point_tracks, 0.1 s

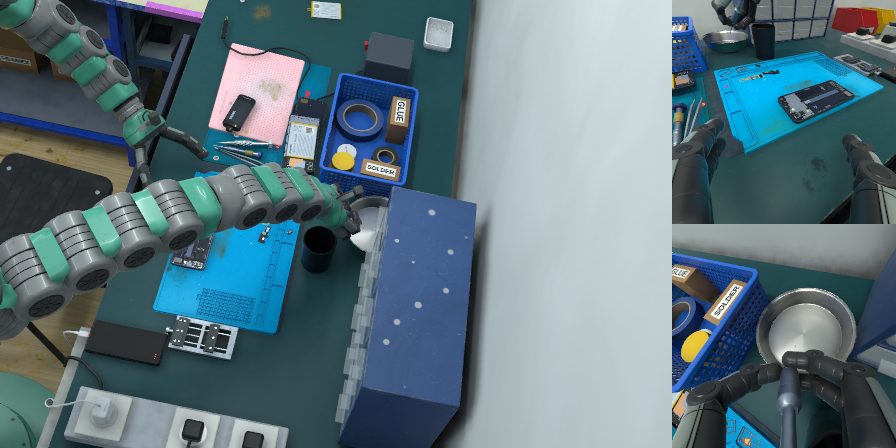R 30 -21 1741, 41 13 90, 33 90 -28, 0, tips 0 -10 130, 12 6 131, -12 9 131. L -343 -114 1779, 58 79 22, -64 60 -47, 126, tips 0 73 146, 12 -72 147, -12 -72 147. Camera 1531, 13 -53 -84
0: (325.1, 204.0, 1.633)
1: (347.7, 208.5, 1.744)
2: (350.9, 217.2, 1.738)
3: (0.000, -0.010, 0.130)
4: (0.012, 0.006, 0.131)
5: (-0.012, 0.009, 0.131)
10: (140.6, 125.1, 1.753)
11: (150.4, 190.1, 1.745)
12: (200.1, 151.1, 1.813)
13: (0.000, 0.073, 0.146)
14: (0.012, -0.072, 0.147)
15: (-0.012, -0.072, 0.147)

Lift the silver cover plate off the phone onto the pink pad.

0: (318.6, 199.8, 1.619)
1: (340.7, 205.0, 1.731)
2: (344.0, 213.5, 1.725)
3: (0.000, -0.008, 0.127)
4: (0.012, 0.004, 0.130)
5: (-0.012, 0.006, 0.129)
10: (143.3, 122.7, 1.742)
11: (153.0, 186.4, 1.747)
12: (198.3, 153.4, 1.802)
13: (0.000, 0.063, 0.146)
14: (0.012, -0.061, 0.147)
15: (-0.012, -0.060, 0.147)
